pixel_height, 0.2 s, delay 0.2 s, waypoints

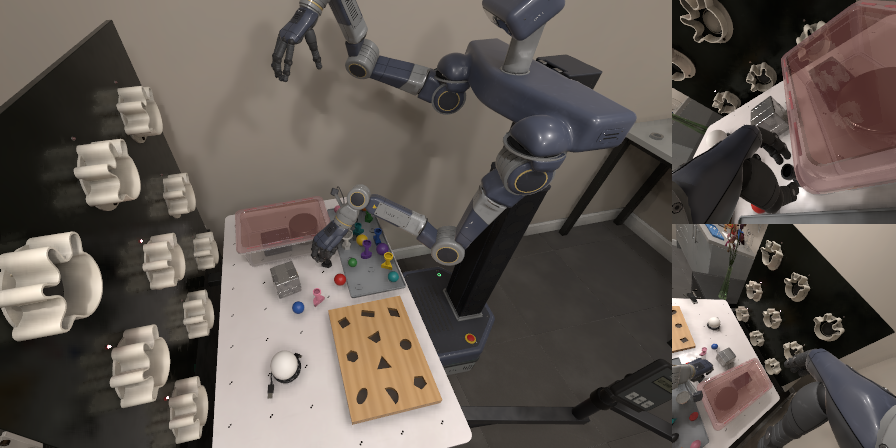R -101 311 897, 0 100 0, -75 0 -66, 96, tips 15 -12 123, 21 106 124, 4 106 125, -13 107 122, -28 104 102. L -56 821 687, 0 100 0, 87 0 50, 33, tips 15 -23 124, 23 -71 125, 6 -71 126, -10 -40 67, -21 -39 60. Base. Camera 881, -2 70 71, 100 3 0

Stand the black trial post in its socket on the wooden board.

R301070571t500500500 L325253061500499500484t500491500i500509500m500508499r500500499l500500500 B500500500
